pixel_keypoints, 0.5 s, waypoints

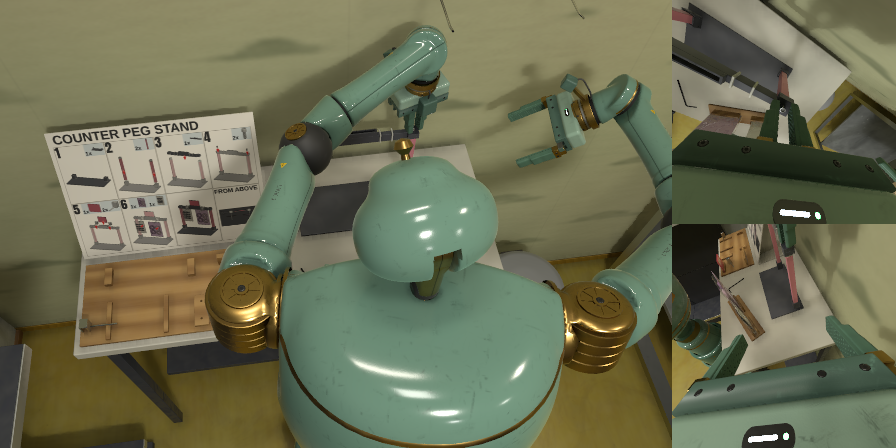R 378 -177 1268, -82 29 50, 1 -86 51, 110. L 164 -208 1287, 1 51 86, 90 -38 21, 14. Base. Camera 1232, 0 -51 -86

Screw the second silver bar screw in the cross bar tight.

R739339500 L582291500579343503572359497 B500500500
